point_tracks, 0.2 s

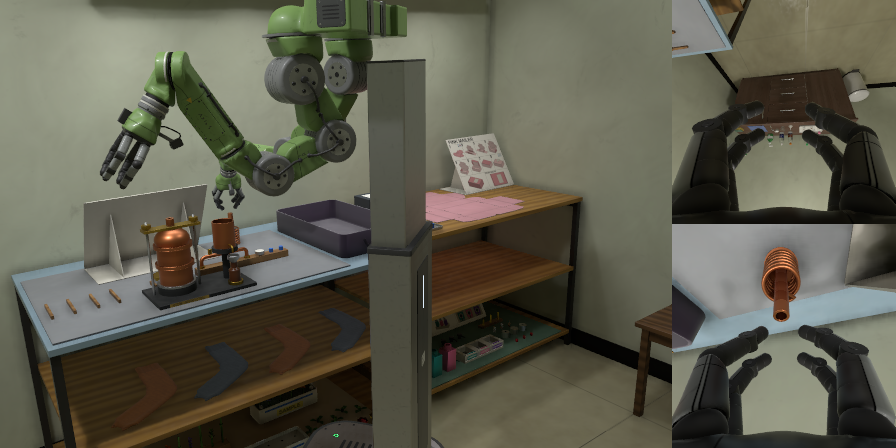R -415 -80 2289, -14 72 68, -94 12 -31, 33, tips 18 -25 147, 18 24 147, -18 24 147, -18 -24 147. L -461 -100 1243, -48 87 -2, 43 22 -88, 45, tips 18 31 146, 18 -31 147, -18 -31 147, -18 31 146. Base. Camera 1454, -4 -96 -26
0: (227.4, 178.3, 2.207)
1: (233.8, 201.6, 2.297)
2: (220.1, 203.1, 2.281)
3: (0.018, -0.025, 0.147)
4: (0.018, 0.024, 0.147)
5: (-0.018, 0.024, 0.147)
6: (-0.018, -0.024, 0.147)
10: (142.1, 125.0, 1.245)
11: (115.5, 177.5, 1.214)
12: (112.3, 172.9, 1.271)
13: (0.018, 0.031, 0.146)
14: (0.018, -0.031, 0.147)
15: (-0.018, -0.031, 0.147)
16: (-0.018, 0.031, 0.146)
base: (0.000, 0.000, 0.000)

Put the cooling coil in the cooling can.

0: (227.9, 184.3, 2.214)
1: (234.5, 207.2, 2.305)
2: (220.1, 208.8, 2.287)
3: (0.018, -0.026, 0.147)
4: (0.018, 0.026, 0.147)
5: (-0.018, 0.026, 0.147)
6: (-0.018, -0.026, 0.147)
10: (142.2, 124.9, 1.245)
11: (115.7, 177.5, 1.214)
12: (112.4, 172.7, 1.271)
13: (0.018, 0.032, 0.147)
16: (-0.018, 0.031, 0.147)
